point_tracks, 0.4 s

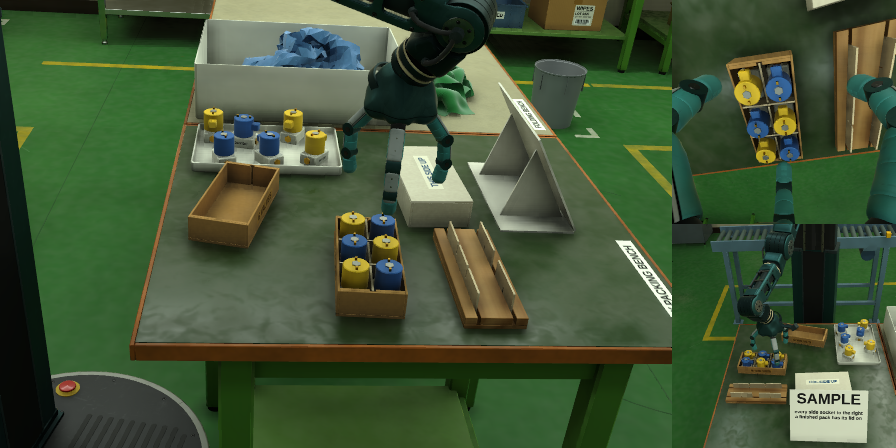R 75 -59 1060, -7 87 49, 80 34 -50, 122, tips 0 -69 152, 60 35 152, -60 35 152. Base. Camera 586, 7 -87 -49
0: (401.4, 93.1, 1.001)
1: (348.6, 162.2, 1.095)
2: (437.6, 196.1, 1.024)
3: (0.000, -0.069, 0.152)
4: (0.060, 0.035, 0.152)
5: (-0.060, 0.035, 0.152)
base: (0.000, 0.000, 0.000)

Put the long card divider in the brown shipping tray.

0: (405.9, 94.6, 0.997)
1: (365.3, 162.8, 1.097)
2: (428.4, 199.2, 1.015)
3: (0.000, -0.058, 0.152)
4: (0.054, 0.030, 0.152)
5: (-0.054, 0.030, 0.152)
